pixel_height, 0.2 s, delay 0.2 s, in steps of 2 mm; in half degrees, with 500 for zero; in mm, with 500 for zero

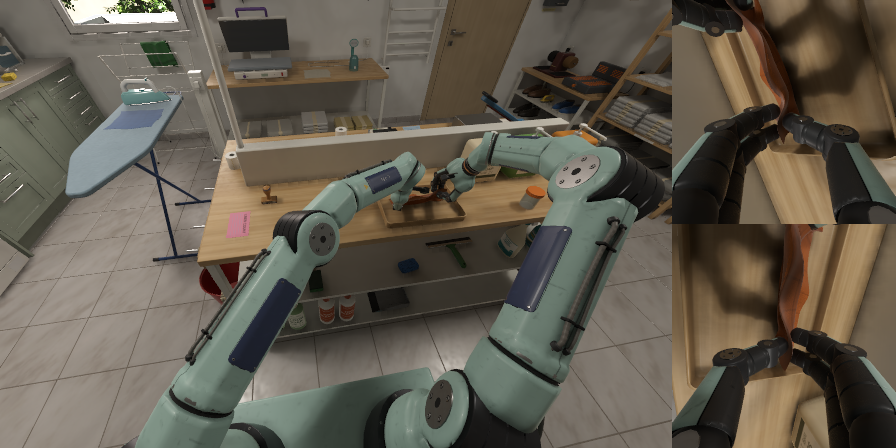R 394 621 759, -15 89 42, -23 -45 86, 0, tips 0 -5 176, 15 17 178, -15 16 177. L 233 622 734, 18 80 58, -18 60 -78, 0, tips 0 9 176, 15 -14 178, -15 -14 178. Camera 1585, 0 72 69, 100 0 0

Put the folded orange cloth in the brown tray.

R440195477495500499501t500508496i500493498m500494498 L398199477496500501499t500498499i500502499m500502499
